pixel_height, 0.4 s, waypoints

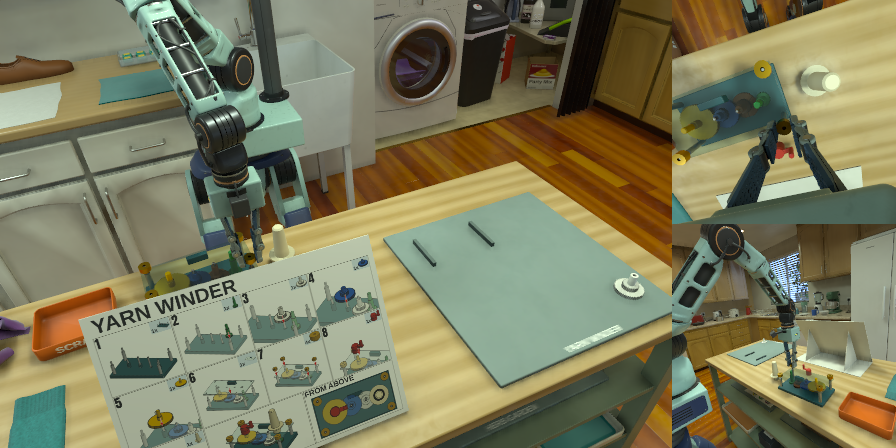R -216 645 750, 0 100 0, 93 0 37, 23. Base. Camera 740, -4 61 79, 100 6 0

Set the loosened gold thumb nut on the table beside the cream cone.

R257246110500582501491 B500500500
